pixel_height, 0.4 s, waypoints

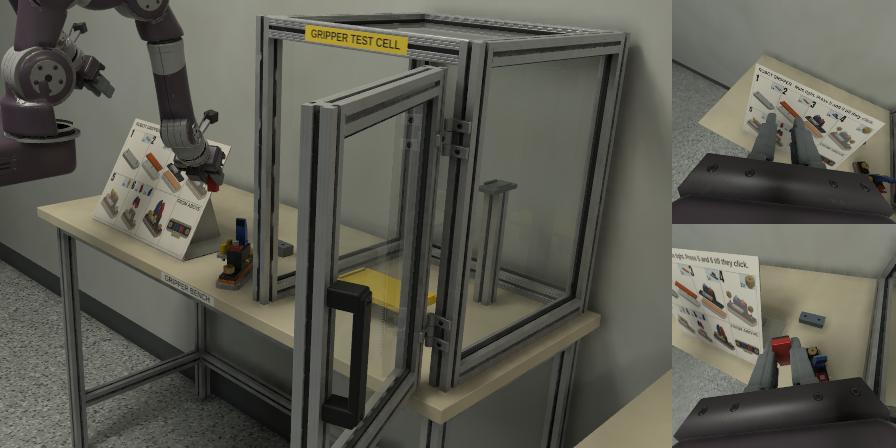R -256 479 1729, 18 62 76, 97 0 -24, 21. L -550 328 1926, 33 62 71, 91 0 -42, 24. Base. Camera 711, 1 32 95, 100 -4 0

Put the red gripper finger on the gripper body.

R226190209500501500479 L102089384 B500500500
